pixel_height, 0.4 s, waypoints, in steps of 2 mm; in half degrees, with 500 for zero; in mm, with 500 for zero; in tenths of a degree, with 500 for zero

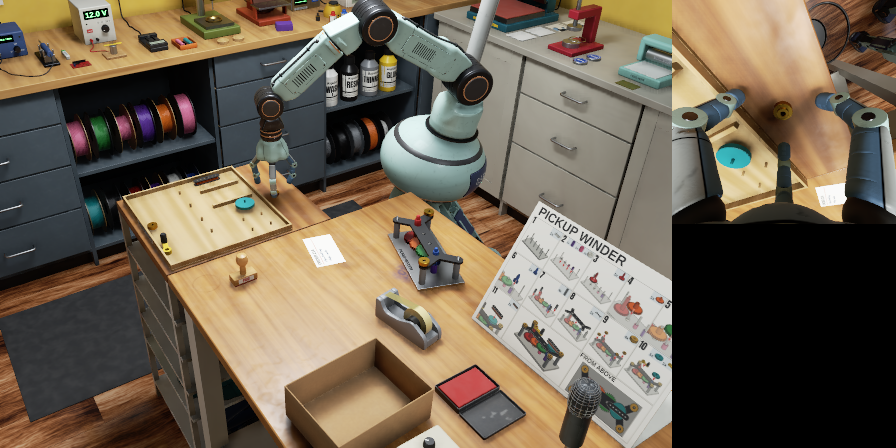R -169 989 1663, 2 100 0, 89 -2 -46, 86, tips 0 -57 147, 42 24 147, -42 25 147. Base. Camera 1824, 0 56 83, 100 -1 0

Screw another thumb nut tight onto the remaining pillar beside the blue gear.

R274185413500500500467t500514497i483490486m517490486 B500500500
